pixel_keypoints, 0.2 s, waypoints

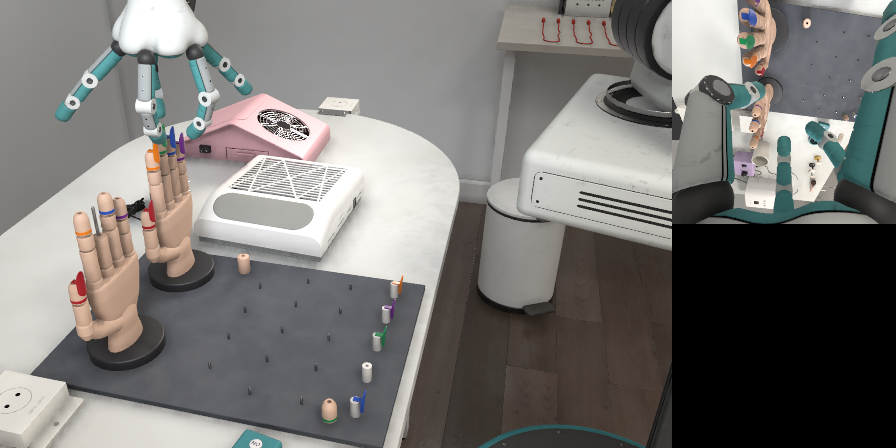R -201 -124 830, -3 86 51, 47 46 -75, 60, tips 0 -45 147, 113 -36 129, 21 28 147, -20 27 147, -112 -36 130. Camera 598, -1 -87 -50

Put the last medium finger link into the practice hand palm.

R355194553362322544364348564t500518500i500500500m494492500r505493499l500500500
